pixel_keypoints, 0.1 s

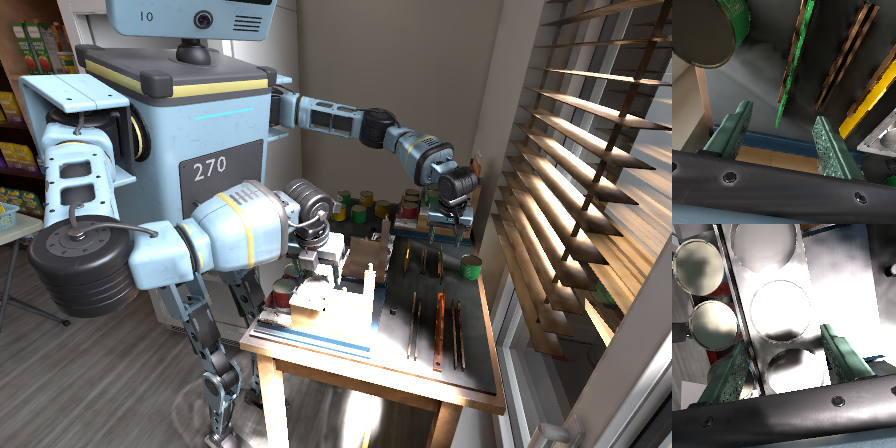R -36 111 712, 7 70 71, 96 14 -24, 70. L 312 49 948, 7 71 70, -96 -14 24, 61. Base. Camera 551, 2 -89 -46

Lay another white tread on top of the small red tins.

R476525505466574503499583507 L613478500 B500500500
